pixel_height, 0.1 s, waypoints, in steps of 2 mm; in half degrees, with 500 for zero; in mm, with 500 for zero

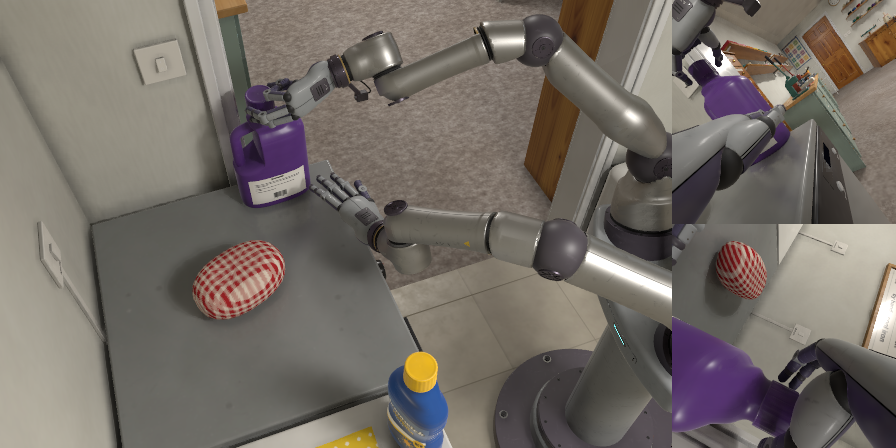R -190 889 1042, -89 27 36, -37 2 -93, 70, tips 16 8 137, 26 95 138, 5 94 138, -11 28 77. L -24 1151 928, -29 88 39, 53 48 -70, 34, tips 61 -114 82, 33 -159 105, 5 -170 111, -22 -160 106. Camera 2013, -4 78 63, 100 5 0

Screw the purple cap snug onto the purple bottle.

R263100562501499499503t501498500i501502500m500502500r500502510 L350223431499501500499t501500500i500500500m500501501r500500500
